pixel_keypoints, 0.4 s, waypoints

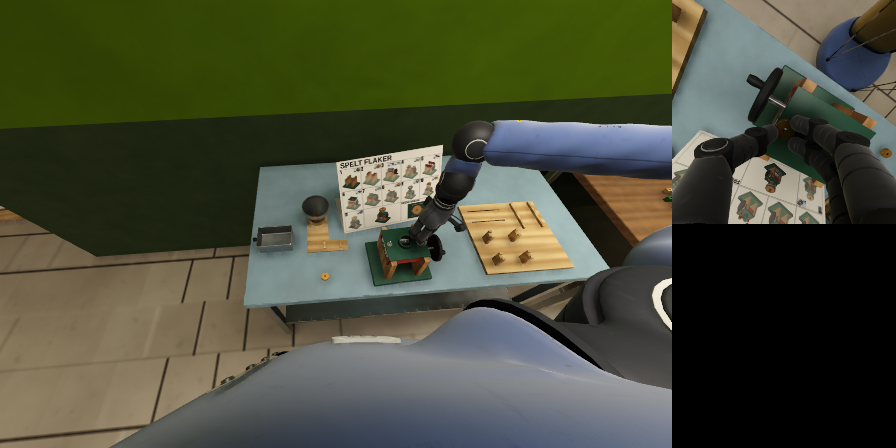R 293 37 822, 1 54 84, -83 48 -30, 13, tips 0 -19 177, 15 18 179, -15 17 178. Base. Camera 888, 0 -54 -84

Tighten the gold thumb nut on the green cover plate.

R599485501590515495583516506t500500500i500500500m500500500 B500500500
